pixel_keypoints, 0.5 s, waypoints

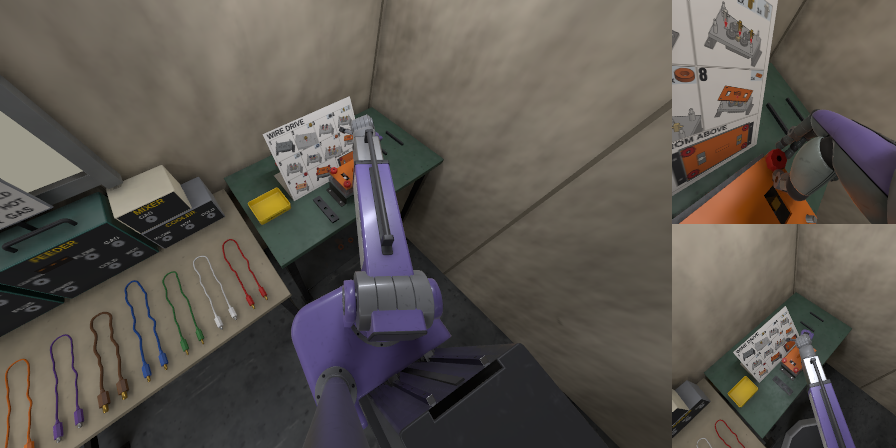R 134 -323 996, 1 50 87, 49 -76 43, 24, tips 9 27 121, 23 69 124, 5 63 122, -8 29 65, -17 31 56. Base. Camera 827, 0 -50 -86

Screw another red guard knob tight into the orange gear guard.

R532356501526397498531385504t505494500i501505499m501511500r499502512l500501513 B500500500
